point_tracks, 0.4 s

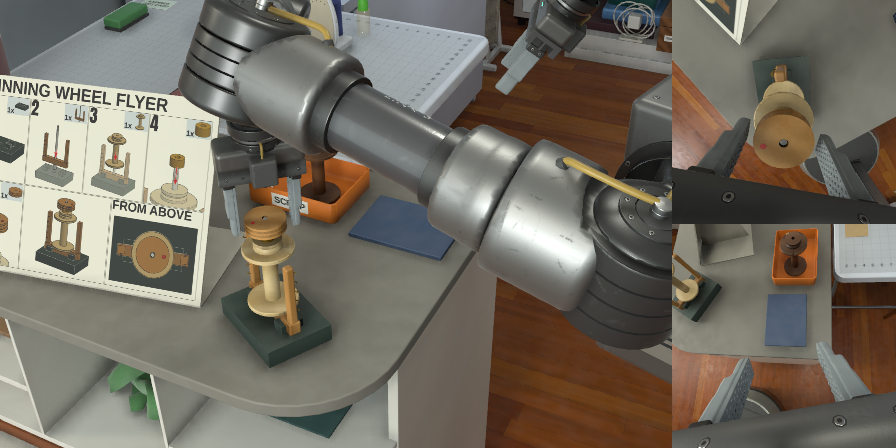R 244 -214 1334, -50 62 61, 24 -57 78, 66. L -93 -6 1242, 4 81 58, 97 -18 18, 68. Camera 898, -4 -81 -58
0: (562.8, 6.0, 1.261)
1: (505.0, 84.8, 1.300)
2: (511.0, 57.6, 1.367)
10: (255.9, 138.9, 1.172)
11: (297.0, 212.3, 1.250)
12: (231.0, 224.1, 1.234)

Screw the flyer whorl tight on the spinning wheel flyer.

0: (563.0, 6.0, 1.261)
1: (505.2, 84.8, 1.300)
2: (511.2, 57.7, 1.367)
10: (256.2, 139.0, 1.173)
11: (284.0, 201.7, 1.272)
12: (244.3, 235.6, 1.212)
